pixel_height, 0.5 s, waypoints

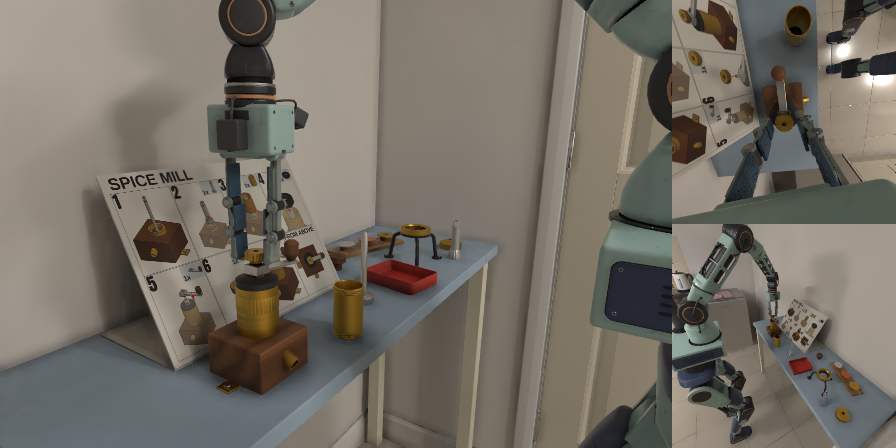R -107 173 601, 0 100 0, 91 0 -42, 39. Base. Camera 357, 0 23 97, 100 -1 0

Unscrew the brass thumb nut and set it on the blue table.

R254243184500622499500 B500500500
